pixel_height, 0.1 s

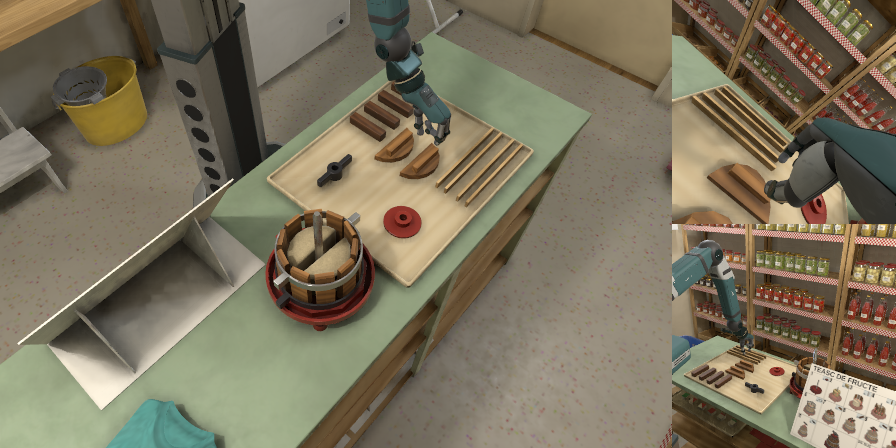R 214 873 839, 2 100 2, 74 0 -67, 18, tips 15 24 124, 16 70 125, 6 44 74. Base. Camera 992, 0 83 56, 100 0 0

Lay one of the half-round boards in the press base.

R430140088502500499499t500500500i500499500m500500500 B500500500
